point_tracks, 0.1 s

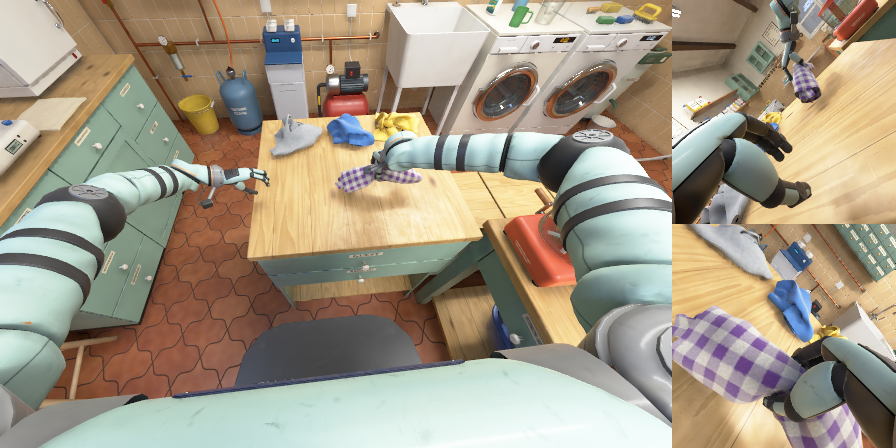R 128 -158 715, -1 51 86, -11 -86 50, 15, tips 14 29 104, 18 58 104, 3 56 106. L -242 -117 718, 42 31 85, -81 55 20, 36, tips 13 -15 105, 18 -64 105, 4 -64 105. Base. Head -6 54. Camera 1423, 1 -53 -85
0: (382.4, 142.7, 0.611)
1: (376.2, 177.6, 0.706)
2: (374.0, 169.3, 0.723)
3: (0.014, 0.029, 0.104)
4: (0.018, 0.058, 0.104)
5: (0.003, 0.056, 0.106)
10: (228.5, 167.0, 0.616)
11: (253.0, 191.7, 0.723)
12: (266.1, 181.5, 0.712)
13: (0.013, -0.015, 0.105)
14: (0.018, -0.064, 0.105)
15: (0.004, -0.064, 0.105)
base: (0.000, 0.000, 0.000)
head: (-0.100, 0.949)

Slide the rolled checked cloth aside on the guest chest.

0: (389.7, 140.0, 0.617)
1: (382.0, 173.0, 0.716)
2: (380.7, 168.3, 0.726)
3: (0.014, 0.042, 0.099)
4: (0.018, 0.051, 0.103)
5: (0.004, 0.050, 0.104)
10: (228.6, 167.2, 0.616)
11: (253.1, 191.9, 0.723)
12: (266.2, 181.6, 0.712)
15: (0.004, -0.065, 0.105)
